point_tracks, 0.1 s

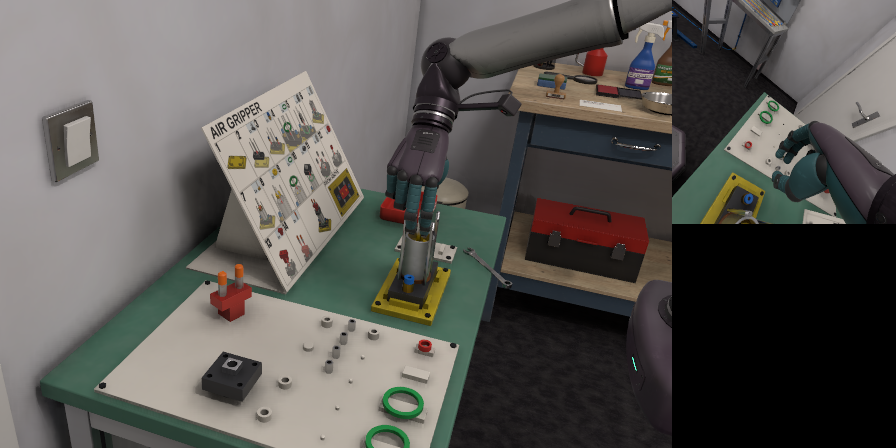R 125 -2 936, -7 89 45, -34 41 -85, 18, tips 15 31 123, 24 64 125, 6 64 125, -10 40 65, -21 39 59. Base. Camera 588, 6 -89 -46
0: (431.8, 143.9, 0.881)
1: (423.4, 216.2, 0.952)
2: (417.6, 226.6, 0.920)
3: (0.015, 0.031, 0.123)
4: (0.024, 0.064, 0.125)
5: (0.006, 0.064, 0.125)
6: (-0.010, 0.040, 0.065)
7: (-0.021, 0.039, 0.059)
base: (0.000, 0.000, 0.000)

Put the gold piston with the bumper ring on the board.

0: (433.2, 127.5, 0.939)
1: (426.0, 196.2, 1.011)
2: (419.8, 206.7, 0.975)
3: (0.015, 0.028, 0.124)
4: (0.024, 0.066, 0.125)
5: (0.006, 0.066, 0.126)
6: (-0.010, 0.040, 0.066)
